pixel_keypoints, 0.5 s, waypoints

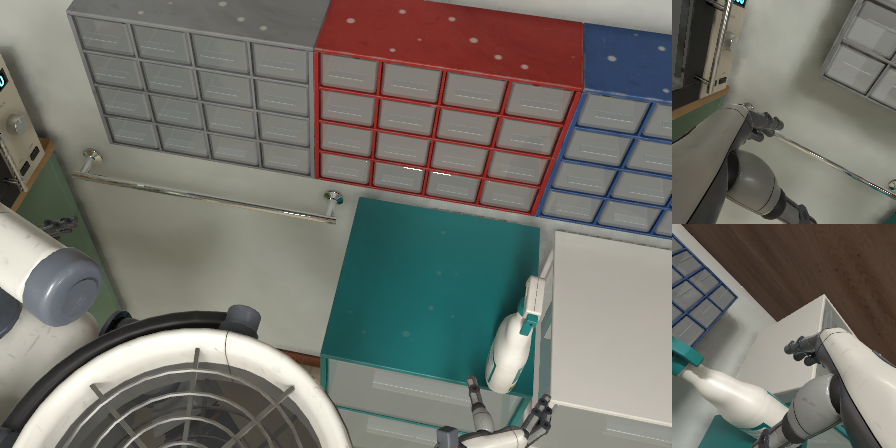R 276 271 1144, 28 -63 73, 96 23 -16, 96, tips 15 -12 123, 21 106 124, 4 106 125, -13 107 122, -28 104 102. L -463 44 1292, 76 -9 65, 44 80 -40, 96, tips 15 12 123, 21 -106 124, 4 -106 125, -13 -107 122, -28 -104 102. Camera 2070, 2 -61 -79

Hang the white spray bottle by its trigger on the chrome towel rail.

R661847505t500500500i500500500 L177549505
